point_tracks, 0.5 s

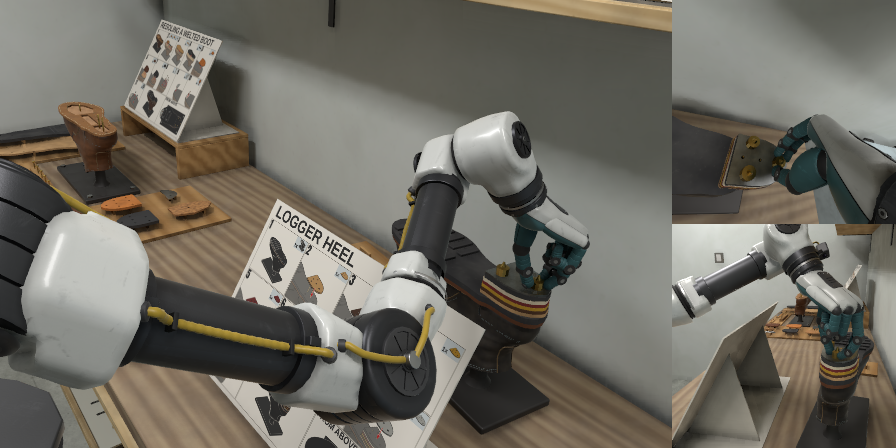R 276 74 831, -4 89 45, 98 -4 18, 11, tips 15 33 124, 23 58 125, 7 58 125, -10 42 57, -22 41 52. Base. Camera 658, 4 -90 -44
0: (555.8, 196.9, 0.777)
1: (527.3, 277.8, 0.828)
2: (548.1, 276.4, 0.833)
3: (0.015, 0.033, 0.124)
4: (0.023, 0.058, 0.125)
5: (0.007, 0.058, 0.125)
6: (-0.010, 0.042, 0.057)
7: (-0.022, 0.041, 0.052)
base: (0.000, 0.000, 0.000)

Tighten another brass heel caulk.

0: (553.8, 195.6, 0.778)
1: (529.4, 274.4, 0.835)
2: (544.2, 278.6, 0.826)
3: (0.016, 0.044, 0.121)
4: (0.022, 0.053, 0.123)
5: (0.006, 0.053, 0.123)
6: (-0.010, 0.042, 0.056)
7: (-0.021, 0.041, 0.052)
